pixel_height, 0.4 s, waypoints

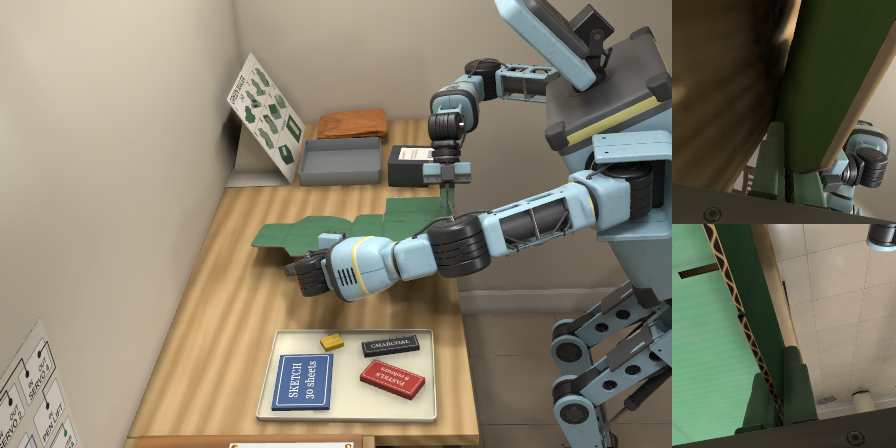R 206 897 1582, -4 86 -51, 100 1 -6, 3. L -37 887 1442, 30 27 91, 5 -96 27, 3. Base. Camera 970, -3 50 87, 100 7 0

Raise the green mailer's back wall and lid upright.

R443219061510501499497 L344246084513507534498 B500500500
